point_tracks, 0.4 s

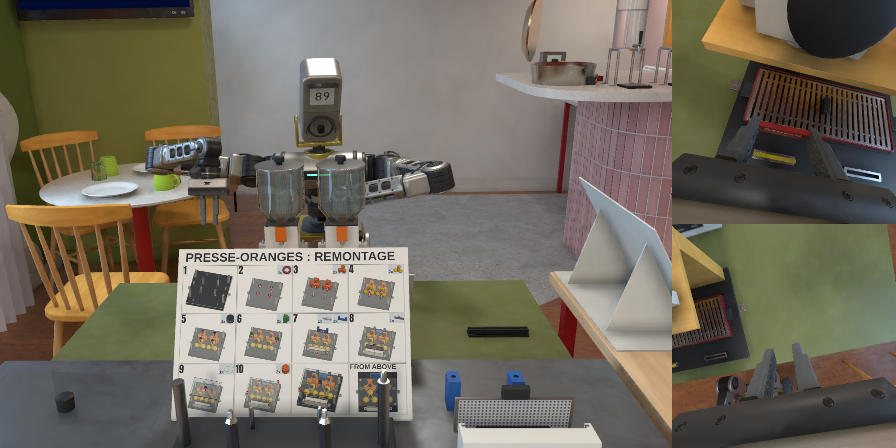R -362 -9 1766, 1 100 2, -100 1 3, 22. L 22 113 1772, 0 92 -40, -100 1 3, 59. Base. Camera 762, -2 -95 -31
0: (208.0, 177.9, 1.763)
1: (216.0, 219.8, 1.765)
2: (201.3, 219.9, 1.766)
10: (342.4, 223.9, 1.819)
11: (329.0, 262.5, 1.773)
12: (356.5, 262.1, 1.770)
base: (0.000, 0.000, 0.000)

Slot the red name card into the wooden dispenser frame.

0: (208.0, 178.0, 1.763)
1: (215.9, 219.9, 1.765)
2: (201.3, 220.1, 1.766)
10: (305.0, 222.9, 1.842)
11: (292.2, 261.1, 1.798)
12: (315.9, 261.0, 1.796)
